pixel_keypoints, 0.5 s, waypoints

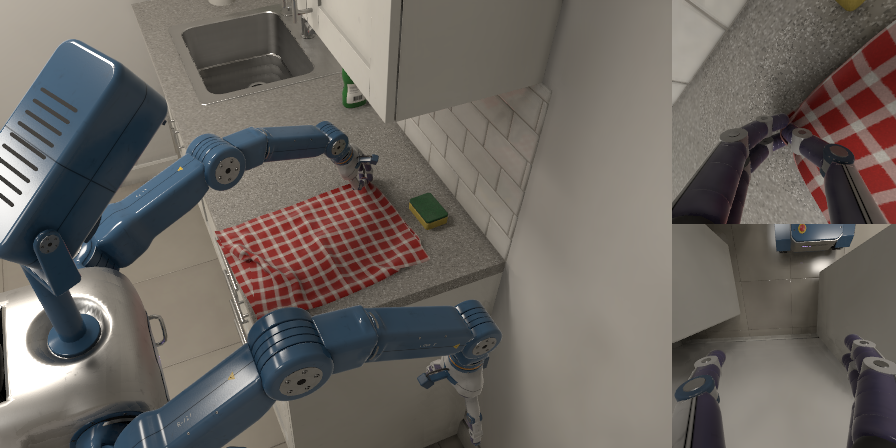R 220 329 1178, 1 69 72, -38 -66 65, 126, tips 0 -75 146, 12 74 147, -12 74 147. L 78 -122 1718, 40 34 85, -19 94 -28, 0, tips 0 5 145, 12 -3 146, -12 -2 146. Camera 2095, -2 -69 -72

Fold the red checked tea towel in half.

R625712500637815500598716500 L511404502527437502529427502t500485492i500512494m500510495
